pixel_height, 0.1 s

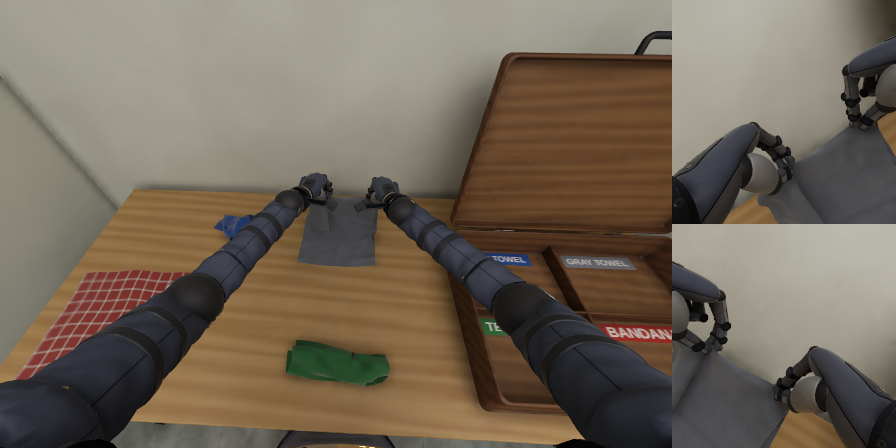R 108 611 618, -20 88 42, 0 -43 90, 0, tips 15 41 125, 23 47 125, 7 52 126, -10 43 56, -22 42 51. L -29 612 632, 28 88 37, -18 43 -89, 0, tips 16 -42 123, 24 -55 125, 7 -54 125, -10 -43 56, -22 -41 51. Base. Head 0 50. Camera 770, 0 77 64, 100 0 0

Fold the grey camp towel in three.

R369197159500500500500t502516495i499495498m499492496r500500500l501500501 L326194159501500500500t500492497i499504499m500504498r500500500l500500501 B500500500 E500501
